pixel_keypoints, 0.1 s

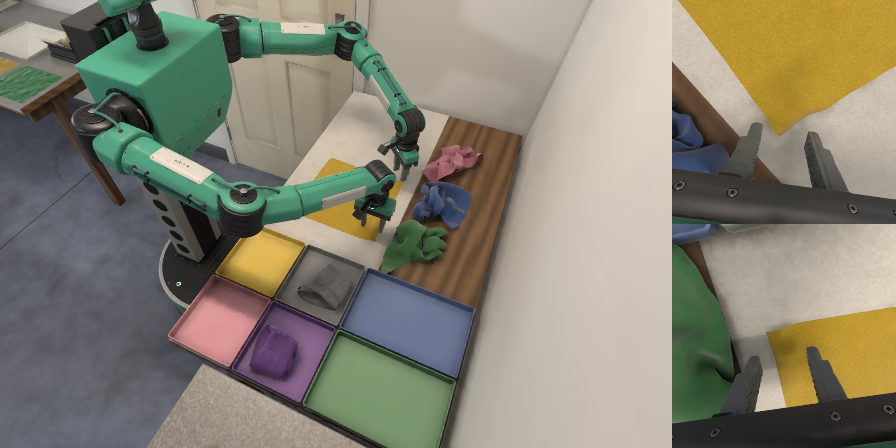R 111 3 1207, -1 61 79, -91 -34 25, 46. L 218 -175 1347, -1 60 80, -35 -75 56, 44. Base. Camera 1013, 0 -61 -79

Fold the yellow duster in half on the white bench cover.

R539465503545508503525497503 L568384502558416501568432503 B500500500
